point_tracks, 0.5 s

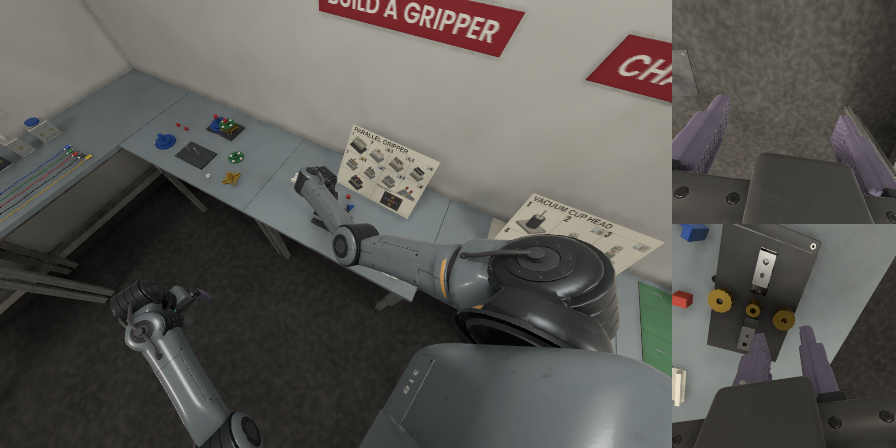R -39 -59 953, 0 45 89, 1 89 -45, 29. L -440 263 683, 0 45 89, 63 -69 35, 94. Base. Camera 1836, 0 -45 -89
0: (324.7, 193.1, 0.846)
1: (326.0, 204.3, 0.964)
2: (325.8, 214.2, 0.942)
10: (163.9, 304.1, 0.576)
11: (206.3, 294.2, 0.703)
12: (174.2, 325.0, 0.663)
base: (0.000, 0.000, 0.000)

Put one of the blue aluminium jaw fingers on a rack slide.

0: (324.6, 191.7, 0.839)
1: (326.0, 203.3, 0.957)
2: (325.8, 213.2, 0.935)
10: (161.7, 303.7, 0.569)
11: (205.0, 293.8, 0.696)
12: (172.3, 324.9, 0.656)
